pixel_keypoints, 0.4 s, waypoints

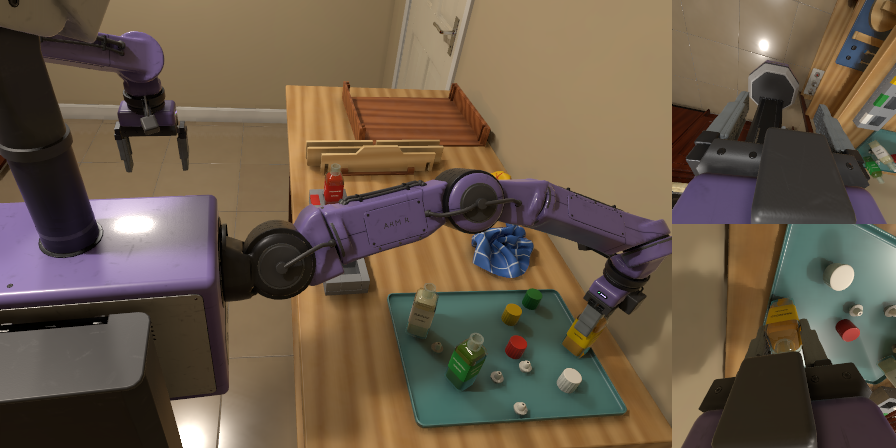R 496 190 933, -8 76 65, -82 32 -47, 44. L -351 -120 944, -8 76 65, 98 -5 19, 94. Base. Camera 801, 8 -76 -65

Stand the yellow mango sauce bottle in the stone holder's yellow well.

R783573491762628490746646494 L311324501352406501291409501
